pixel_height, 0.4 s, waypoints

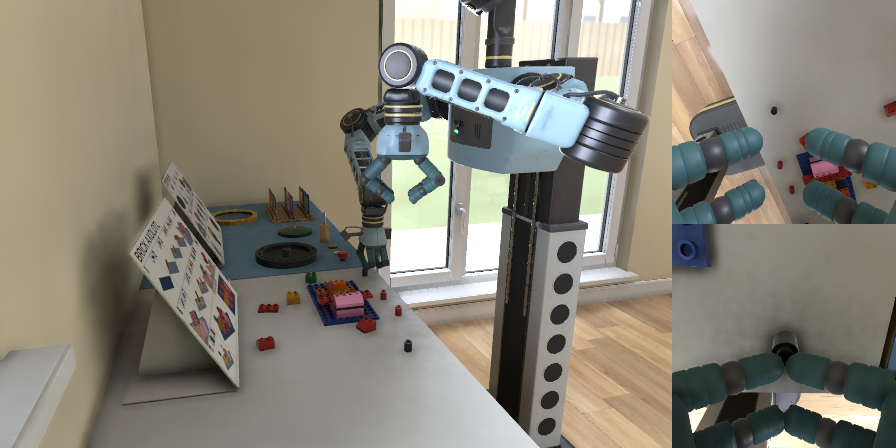R 95 501 1303, 0 100 0, -27 0 96, 1, tips 19 -8 108, 19 9 108, -19 7 108, -19 -7 108. L 106 194 807, 0 100 -1, -100 0 9, 22, tips 19 19 109, 19 -19 109, -19 -19 109, -19 19 109. Base. Camera 511, 0 27 96, 100 1 0

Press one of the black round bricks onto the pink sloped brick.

R371265025500500500499t500502499i500496498m500498498r500502498 L400204318500500500501t500500500i500500500m500500500r500500500 B500500500
